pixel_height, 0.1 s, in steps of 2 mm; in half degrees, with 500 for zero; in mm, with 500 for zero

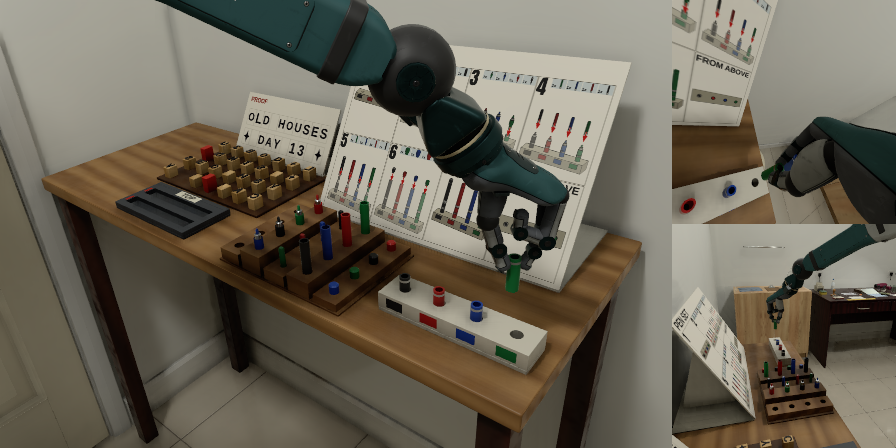R 167 333 503, -1 100 0, 100 1 1, 2, tips 15 35 124, 16 57 125, 7 45 63. Camera 1257, -3 48 87, 100 7 0

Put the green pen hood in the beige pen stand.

R522281450500501499498t501513496i502489496m500500500
